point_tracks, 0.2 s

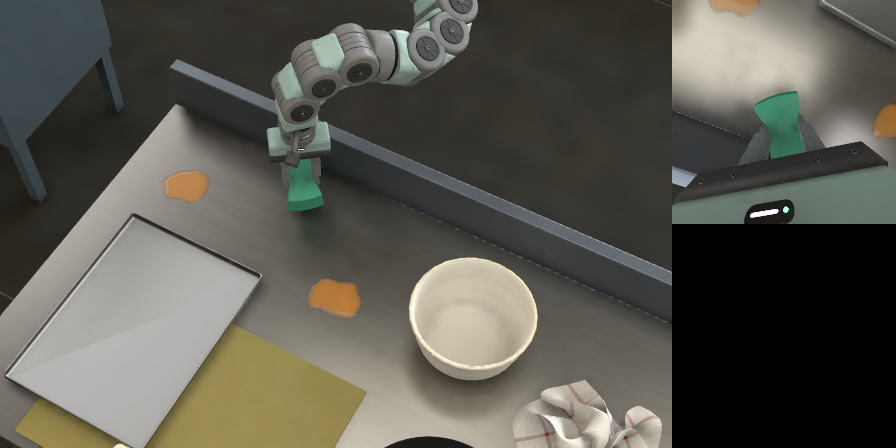R -66 -84 2051, 2 55 83, -99 12 -6, 42. Base. Camera 1729, -1 -55 -83
0: (297.9, 141.2, 1.951)
1: (316.6, 177.6, 2.053)
2: (284.7, 181.5, 2.050)
base: (0.000, 0.000, 0.000)

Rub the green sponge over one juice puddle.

0: (276.3, 147.7, 1.934)
1: (295.9, 184.9, 2.035)
2: (264.5, 187.1, 2.033)
